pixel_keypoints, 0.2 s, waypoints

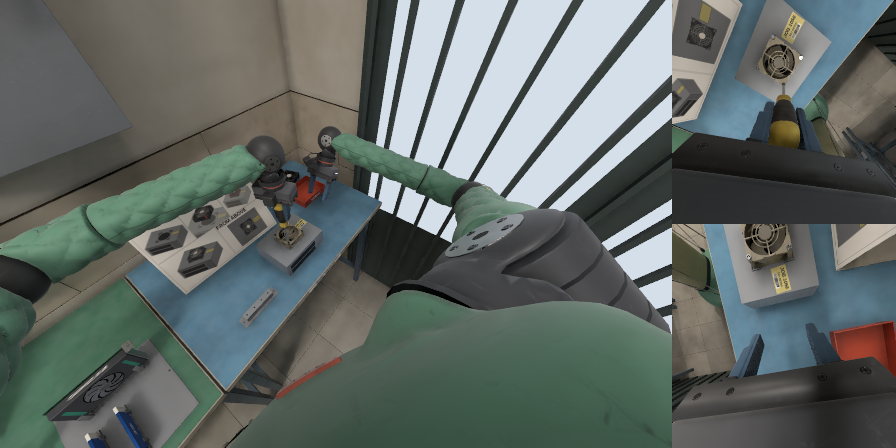R -72 -119 883, -25 84 48, -81 -45 37, 60. L -166 -29 686, -1 63 77, 96 22 -17, 29. Base. Head -38 50. Camera 769, 0 -64 -77

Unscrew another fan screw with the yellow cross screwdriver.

R488410500 L437442504448486510442486497 B500500500
